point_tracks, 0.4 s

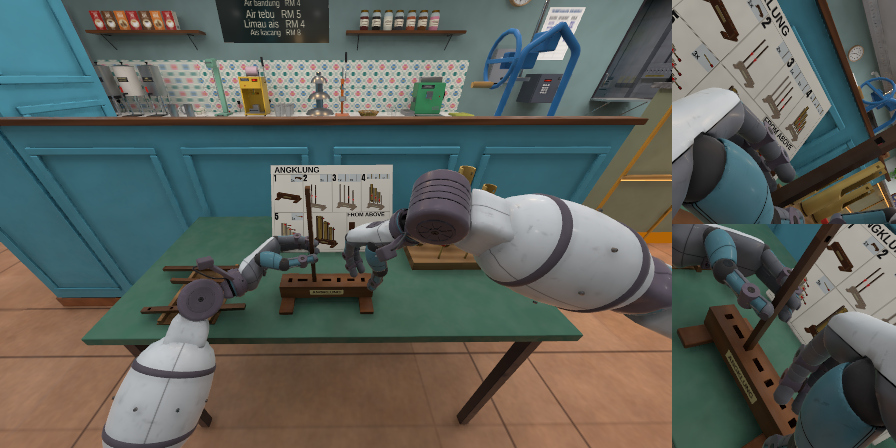R 63 118 512, 0 84 54, -57 -44 69, 32, tips 21 32 153, 30 84 154, 6 84 154. L -63 70 559, 100 -3 0, 2 53 -85, 26, tips 21 -35 153, 30 -81 154, 6 -81 154. Base. Head 0 33. Camera 517, 0 -84 -55
0: (366.7, 231.8, 0.447)
1: (370.5, 281.9, 0.494)
2: (355.6, 268.2, 0.529)
3: (0.021, 0.032, 0.153)
4: (0.030, 0.084, 0.154)
5: (0.006, 0.084, 0.154)
10: (261.7, 252.8, 0.559)
11: (309.1, 257.2, 0.540)
12: (310.5, 245.5, 0.578)
13: (0.021, -0.035, 0.153)
14: (0.030, -0.081, 0.154)
15: (0.006, -0.081, 0.154)
base: (0.000, 0.000, 0.000)
head: (0.001, 0.578)

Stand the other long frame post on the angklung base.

3: (0.021, 0.031, 0.153)
10: (259.8, 253.1, 0.559)
11: (307.1, 257.4, 0.540)
12: (308.6, 245.8, 0.578)
13: (0.022, -0.035, 0.153)
14: (0.030, -0.080, 0.154)
